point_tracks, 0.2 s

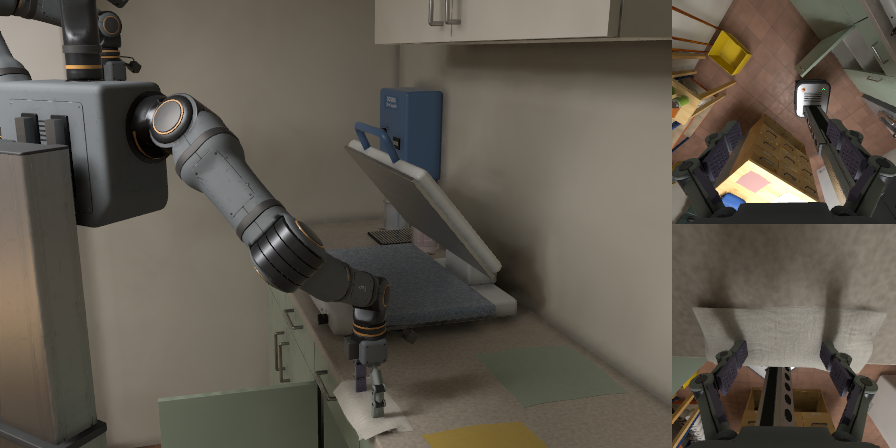R 65 352 1335, 1 97 25, 28 24 -93, 93. L -560 -260 1679, 1 97 25, 86 12 -49, 106. Camera 685, -1 -97 -25
0: (368.3, 344.2, 1.305)
1: (359.1, 386.3, 1.388)
2: (377.3, 414.1, 1.283)
10: (107.2, 70.2, 1.649)
11: (129.4, 120.5, 1.648)
12: (94.2, 118.2, 1.710)

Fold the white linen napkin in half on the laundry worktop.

0: (366.0, 342.5, 1.312)
1: (358.3, 384.4, 1.396)
2: (373.4, 412.2, 1.289)
10: (107.0, 70.3, 1.649)
11: (129.3, 120.5, 1.649)
12: (94.1, 118.3, 1.710)
